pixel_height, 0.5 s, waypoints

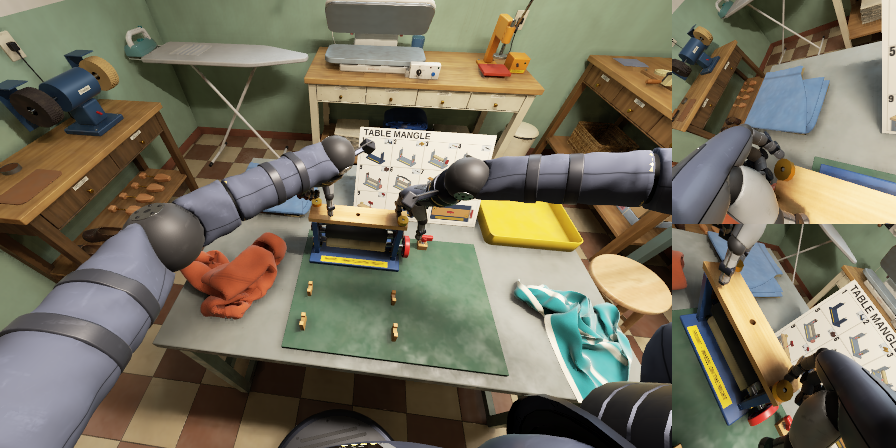R 180 503 436, 4 100 -8, -39 9 92, 47, tips 15 4 124, 15 89 125, 6 44 74, -10 41 65, -21 40 59. L -41 502 508, 6 100 -7, 61 -9 -79, 47, tips 15 -4 125, 15 -89 125, 6 -43 74, -10 -40 66, -21 -39 60. Base. Camera 708, 0 76 65, 100 0 0

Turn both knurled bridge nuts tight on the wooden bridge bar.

R419229204500500500501t500500500i500499500m500500500r500499501l500500500 L322205205500500500501t500501500i500500500m500500500r500500500l501500500 B500500500
